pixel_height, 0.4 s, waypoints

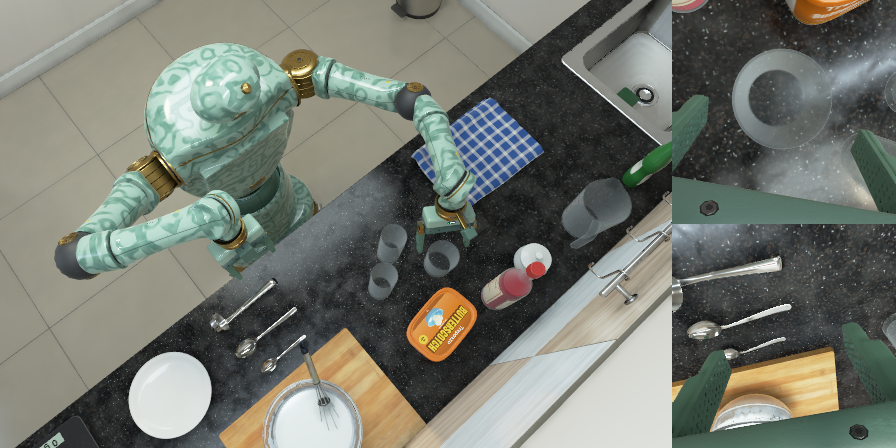R -188 1057 285, 20 97 -16, 76 -5 65, 83. L 256 1159 354, 4 93 -37, -99 -1 -13, 106. Camera 1280, -1 94 33, 100 1 0

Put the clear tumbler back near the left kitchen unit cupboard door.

L441255075499520499500
